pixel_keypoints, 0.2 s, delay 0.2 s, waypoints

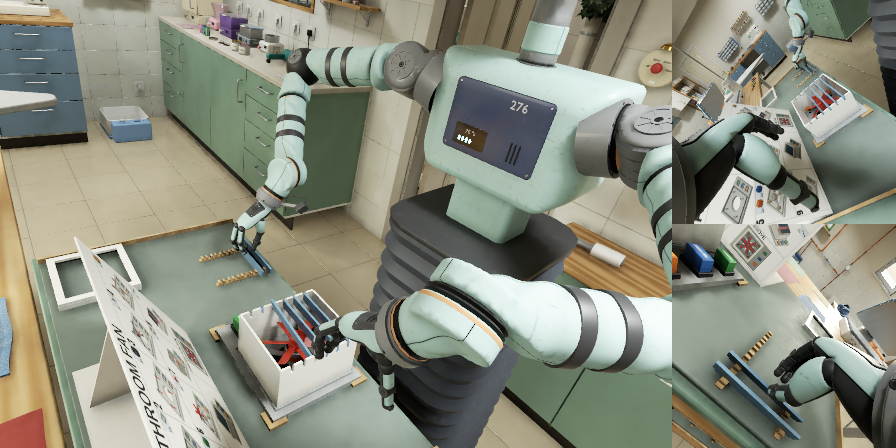R -208 57 1046, -14 85 50, -80 20 -57, 12, tips 13 27 105, 17 52 105, 3 52 106. L 22 175 516, -14 85 51, 71 44 -55, 81, tips 13 10 103, 18 -89 104, 3 -90 105. Base. Camera 1512, 14 -85 -51

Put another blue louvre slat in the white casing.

R415471503417534501407538505t499500500i500500500m500500500 L537605499552763500488684498 B500500500
